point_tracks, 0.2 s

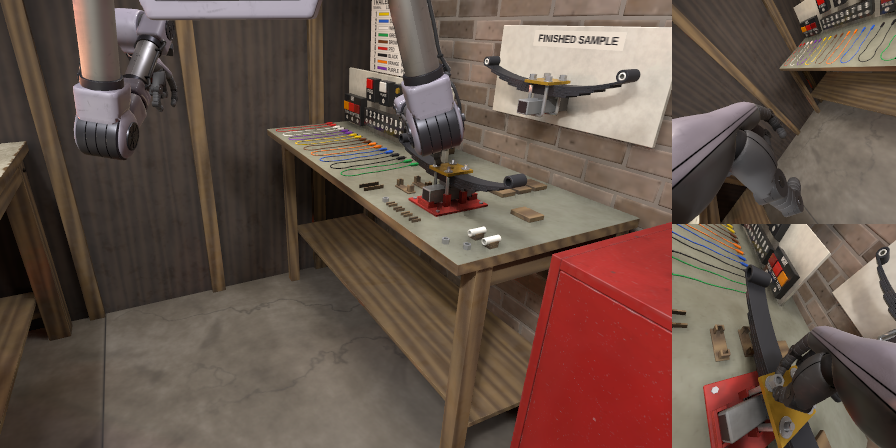R 292 -181 1277, 12 92 38, 43 -40 81, 4, tips 14 33 124, 22 60 125, 5 45 63, -12 43 56, -28 40 51. L -448 -307 1187, 0 91 42, 0 42 -91, 38, tips 15 -10 115, 24 -82 117, 5 -43 74, -11 -40 66, -27 -38 59. Base. Camera 1353, -1 -91 -41
0: (436.9, 116.2, 1.230)
1: (437.2, 160.1, 1.267)
2: (439.3, 157.7, 1.286)
3: (0.014, 0.033, 0.124)
4: (0.022, 0.060, 0.125)
5: (0.005, 0.045, 0.063)
6: (-0.012, 0.043, 0.056)
7: (-0.028, 0.040, 0.051)
10: (157.0, 57.8, 1.137)
11: (160.8, 108.2, 1.161)
12: (168.3, 104.3, 1.213)
13: (0.015, -0.010, 0.115)
14: (0.024, -0.082, 0.117)
15: (0.005, -0.043, 0.074)
16: (-0.011, -0.040, 0.066)
17: (-0.027, -0.038, 0.059)
base: (0.000, 0.000, 0.000)

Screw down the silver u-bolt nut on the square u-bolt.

0: (436.8, 115.7, 1.237)
1: (435.0, 159.5, 1.272)
2: (440.2, 158.3, 1.281)
3: (0.017, 0.046, 0.120)
4: (0.021, 0.048, 0.121)
6: (-0.012, 0.042, 0.056)
7: (-0.027, 0.039, 0.051)
10: (156.9, 57.7, 1.137)
11: (160.8, 108.1, 1.161)
12: (168.3, 104.2, 1.213)
13: (0.016, -0.010, 0.115)
